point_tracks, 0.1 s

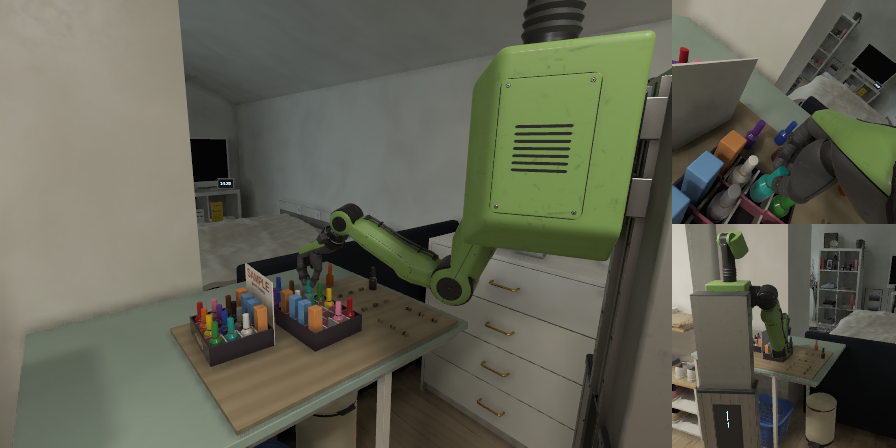R -72 158 993, -6 97 24, -73 -21 65, 6, tips 15 36 124, 23 58 125, 6 56 125, -10 43 56. Base. Camera 1310, 0 -98 -22
0: (310.9, 238.5, 0.964)
1: (312.1, 281.9, 0.984)
2: (305.6, 278.9, 1.001)
3: (0.015, 0.036, 0.124)
4: (0.023, 0.058, 0.125)
5: (0.006, 0.056, 0.125)
6: (-0.010, 0.043, 0.056)
base: (0.000, 0.000, 0.000)

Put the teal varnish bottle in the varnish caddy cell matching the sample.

0: (311.0, 242.1, 0.967)
1: (311.4, 285.0, 0.989)
2: (306.4, 282.7, 1.002)
3: (0.016, 0.046, 0.121)
4: (0.022, 0.053, 0.124)
5: (0.006, 0.052, 0.123)
